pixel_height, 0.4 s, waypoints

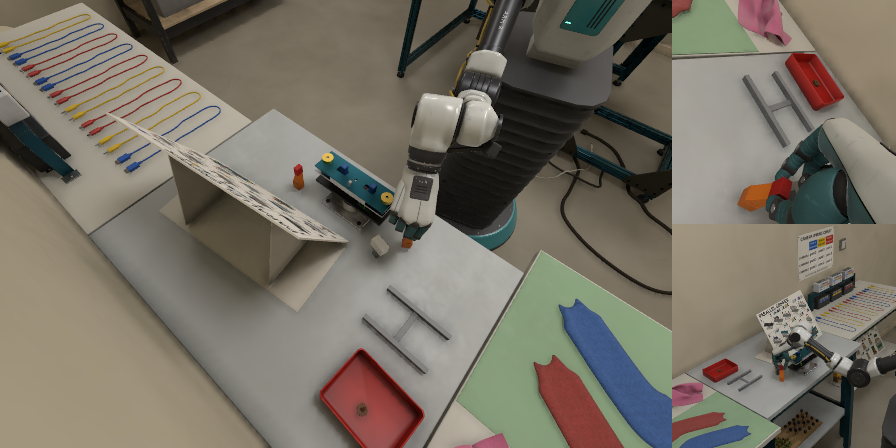R 167 549 303, 0 100 0, -21 0 -98, 5, tips 15 32 124, 16 59 125, 6 44 70, -10 40 62, -21 39 56. Base. Camera 630, 2 87 50, 100 -2 0

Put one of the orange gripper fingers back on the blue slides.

R415203157500519500495t501514495i502487495m500500496r500500496l500501497 B500500500
